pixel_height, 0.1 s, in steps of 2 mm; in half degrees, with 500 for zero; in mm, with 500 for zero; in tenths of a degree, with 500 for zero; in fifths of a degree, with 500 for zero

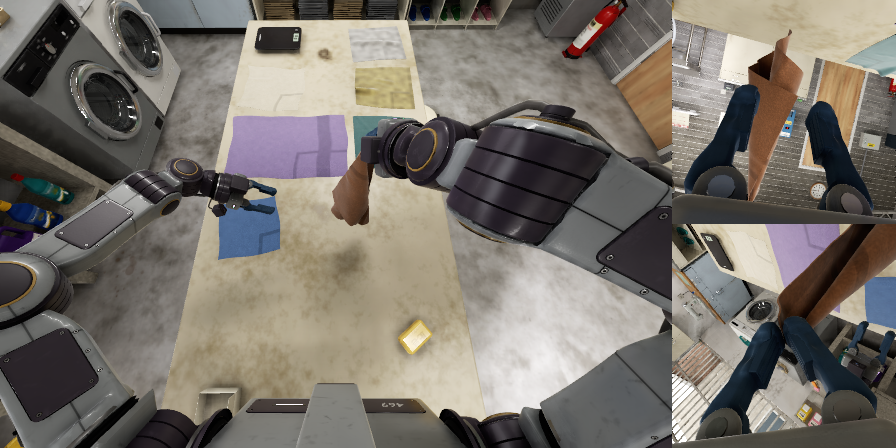R 61 300 258, -26 68 68, 0 71 -71, 1. L -166 497 256, 82 57 0, 0 0 100, 35. Base. Head 0 69. Camera 1529, 0 93 36, 100 0 0

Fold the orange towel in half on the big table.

R371144615500500500499 B500500500
